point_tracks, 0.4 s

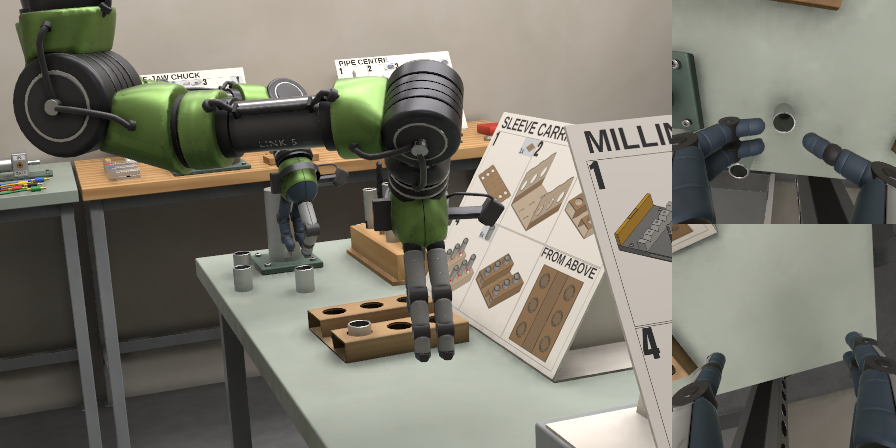R 91 102 1038, 6 98 20, 5 20 -98, 126, tips 0 -75 145, 12 74 147, -12 74 147. L -53 46 1584, 6 97 21, 31 18 -93, 36, tips 0 27 129, 12 -26 130, -12 -26 130. Base. Camera 1284, -6 -98 -21
0: (417.3, 207.8, 1.014)
1: (413.7, 301.9, 1.110)
2: (433.2, 344.0, 0.967)
3: (0.000, -0.075, 0.145)
4: (0.012, 0.074, 0.147)
5: (-0.012, 0.074, 0.147)
10: (296.1, 177.6, 1.558)
11: (306.5, 256.3, 1.558)
12: (296.5, 248.8, 1.610)
13: (0.000, 0.027, 0.129)
14: (0.012, -0.026, 0.130)
15: (-0.012, -0.026, 0.130)
base: (0.000, 0.000, 0.000)

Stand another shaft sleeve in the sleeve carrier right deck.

0: (417.4, 207.8, 1.014)
1: (413.9, 302.0, 1.109)
2: (433.4, 344.0, 0.967)
3: (0.000, -0.076, 0.146)
4: (0.012, 0.073, 0.147)
10: (298.7, 198.5, 1.564)
11: (308.9, 276.8, 1.565)
12: (299.2, 268.9, 1.615)
13: (0.000, 0.027, 0.130)
14: (0.012, -0.025, 0.130)
15: (-0.012, -0.025, 0.130)
